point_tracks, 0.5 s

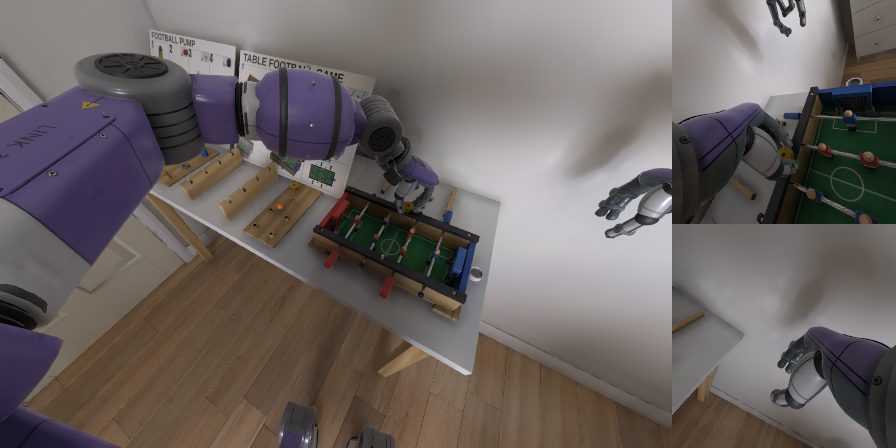R 488 -5 396, 0 62 78, 50 -68 54, 34, tips 15 22 124, 23 72 126, 6 72 126, -10 40 66. L 167 -41 512, 0 62 78, -97 19 -16, 19, tips 19 -29 124, 24 -61 125, 6 -64 125, -10 -40 60. Base. Head 14 52. Camera 1238, 0 -62 -78
0: (697.0, 164.0, 0.302)
1: (613.8, 231.0, 0.381)
2: (608.7, 210.3, 0.411)
3: (0.015, 0.022, 0.124)
4: (0.023, 0.072, 0.126)
5: (0.006, 0.072, 0.126)
6: (-0.010, 0.040, 0.066)
10: (424.6, 161.3, 0.418)
11: (400.0, 206.8, 0.509)
12: (415.9, 203.6, 0.515)
13: (0.019, -0.029, 0.124)
14: (0.024, -0.061, 0.125)
15: (0.006, -0.064, 0.125)
16: (-0.010, -0.040, 0.060)
base: (0.000, 0.000, 0.000)
head: (0.248, 0.901)

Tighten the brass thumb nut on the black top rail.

0: (697.0, 164.0, 0.302)
1: (613.8, 230.9, 0.381)
2: (608.7, 210.3, 0.411)
3: (0.015, 0.023, 0.124)
4: (0.023, 0.071, 0.125)
5: (0.006, 0.072, 0.125)
10: (425.2, 160.4, 0.418)
11: (404.5, 211.5, 0.499)
12: (412.0, 198.0, 0.525)
13: (0.015, -0.024, 0.125)
14: (0.024, -0.069, 0.126)
15: (0.006, -0.069, 0.125)
16: (-0.010, -0.040, 0.065)
